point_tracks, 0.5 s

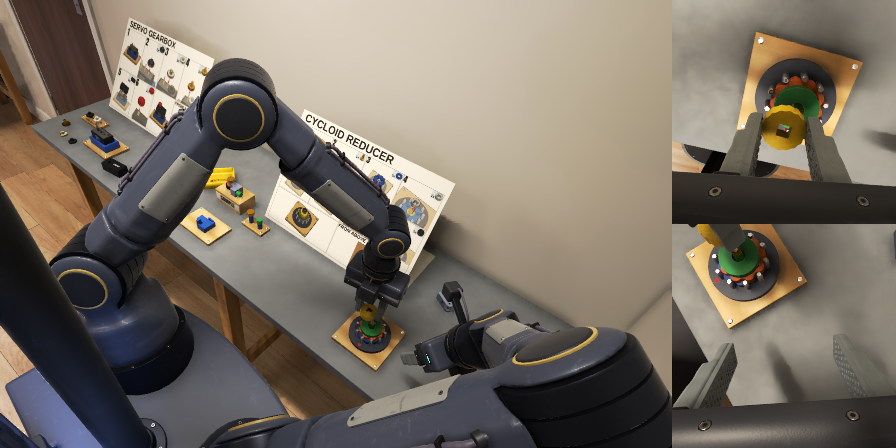R 168 232 795, -27 32 91, 91 -24 35, 79. L 68 171 865, -8 71 70, 87 39 -29, 34. Base. Camera 809, 8 -71 -70
0: (460.6, 345.0, 0.686)
1: (403.2, 358.1, 0.778)
2: (447.6, 340.0, 0.812)
10: (377.8, 270.0, 0.781)
11: (380.9, 314.1, 0.857)
12: (356.8, 302.1, 0.873)
base: (0.000, 0.000, 0.000)

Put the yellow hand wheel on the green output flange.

0: (460.6, 344.8, 0.686)
1: (403.2, 358.0, 0.778)
2: (447.6, 339.9, 0.812)
10: (384.1, 274.4, 0.778)
11: (379.2, 314.4, 0.858)
12: (370.2, 310.0, 0.864)
